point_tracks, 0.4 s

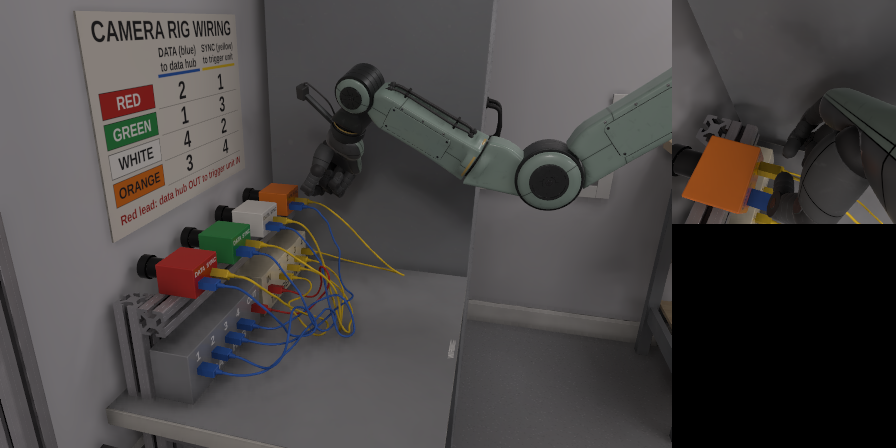R -53 -55 1075, -52 83 20, 33 -2 94, 9, tips 20 36 128, 24 76 131, 8 53 80, -13 49 72. Camera 512, 0 -93 -36
0: (339.8, 145.3, 1.051)
1: (306.2, 195.6, 1.061)
2: (311.6, 196.0, 1.089)
3: (0.020, 0.036, 0.128)
4: (0.024, 0.076, 0.131)
5: (0.008, 0.053, 0.080)
6: (-0.013, 0.049, 0.072)

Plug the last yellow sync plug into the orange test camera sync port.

0: (373.0, 145.0, 1.015)
1: (334.5, 194.7, 1.025)
2: (338.9, 195.2, 1.052)
3: (0.022, 0.037, 0.129)
4: (0.023, 0.076, 0.130)
5: (0.008, 0.053, 0.087)
6: (-0.013, 0.048, 0.079)
